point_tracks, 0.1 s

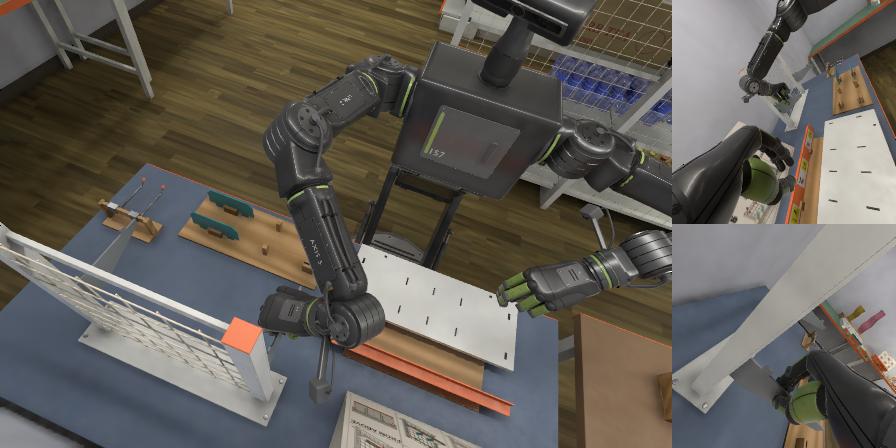R -103 196 659, -14 43 89, -95 -32 0, 0, tips 17 39 124, 25 52 126, 9 51 126, -10 43 56, -22 42 51. L 330 140 666, -38 56 74, 90 5 43, 11, tips 15 -34 124, 24 -59 125, 6 -60 125, -10 -40 66, -22 -39 59. Base. Camera 1632, 11 -55 -83
0: (280.3, 314.9, 0.552)
1: (285.1, 328.8, 0.659)
2: (275.0, 325.4, 0.659)
3: (0.017, 0.039, 0.124)
4: (0.025, 0.052, 0.126)
5: (0.009, 0.051, 0.126)
6: (-0.010, 0.043, 0.056)
7: (-0.022, 0.042, 0.051)
10: (562.4, 267.5, 0.577)
11: (513.8, 296.4, 0.672)
12: (502.6, 297.0, 0.659)
13: (0.015, -0.034, 0.124)
14: (0.024, -0.059, 0.125)
15: (0.006, -0.060, 0.125)
16: (-0.010, -0.040, 0.066)
17: (-0.022, -0.039, 0.059)
base: (0.000, 0.000, 0.000)

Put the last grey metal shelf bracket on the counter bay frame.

0: (280.7, 314.7, 0.553)
1: (285.4, 328.4, 0.661)
2: (275.4, 325.0, 0.661)
3: (0.017, 0.038, 0.124)
4: (0.025, 0.053, 0.126)
7: (-0.021, 0.042, 0.051)
10: (562.4, 267.2, 0.577)
11: (513.9, 296.2, 0.673)
12: (502.6, 296.8, 0.660)
13: (0.016, -0.034, 0.124)
16: (-0.010, -0.040, 0.065)
17: (-0.021, -0.039, 0.060)
